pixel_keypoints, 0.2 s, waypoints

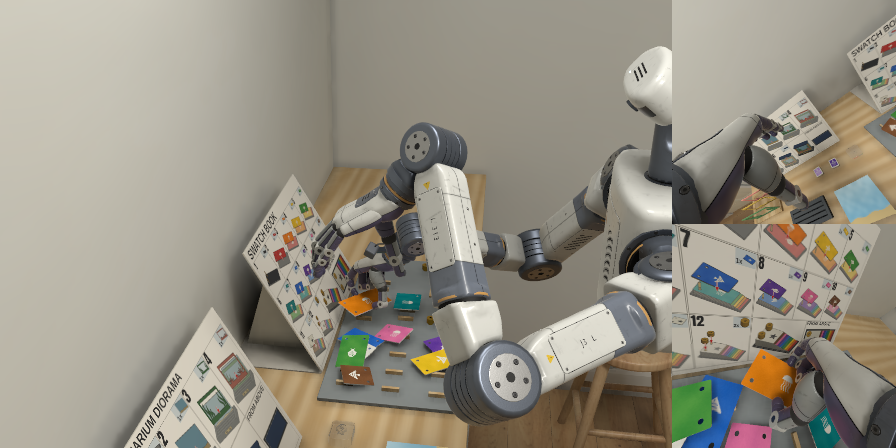R 63 175 1892, -11 94 32, -64 -31 70, 33, tips 15 13 111, 16 78 110, 7 45 62, -10 42 56, -22 42 51. L 37 64 1280, 2 91 42, 98 7 -18, 96, tips 15 12 123, 21 -106 124, 4 -106 125, -13 -107 122, -28 -104 102. Base. Camera 1015, -2 -91 -42

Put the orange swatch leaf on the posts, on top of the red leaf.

R534539500533619502522609497t501508498i501494499m500500500r500500500l500500500 L523452500
